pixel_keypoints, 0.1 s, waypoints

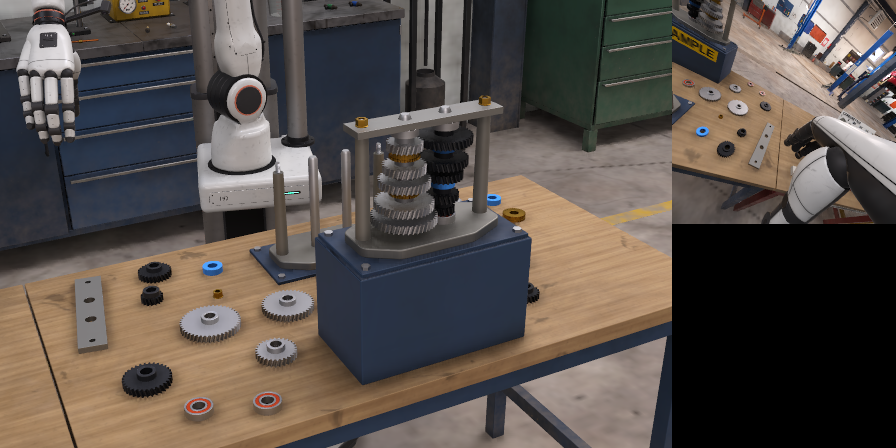R -545 -210 1814, 3 90 43, 16 42 -90, 136, tips 21 -15 175, 30 148 177, 6 149 178, -18 150 173, -40 147 146. Base. Camera 1676, -2 -90 -43

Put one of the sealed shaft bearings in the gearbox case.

R227266502240333502231369502 B500500500
